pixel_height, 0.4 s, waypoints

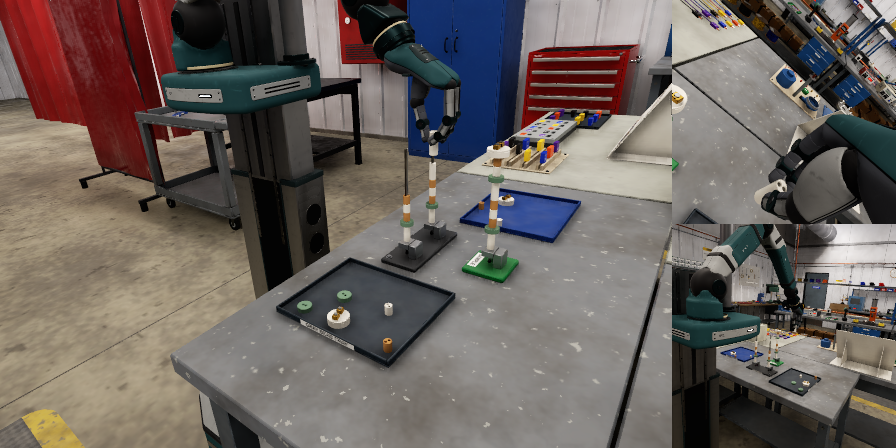R 141 165 674, 0 100 1, 73 0 -68, 5, tips 15 35 124, 21 59 125, 4 52 126. Base. Camera 473, -3 42 91, 100 8 0

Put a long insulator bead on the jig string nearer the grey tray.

R433133308500500500495t500506498i500496499m500498499 B434500500
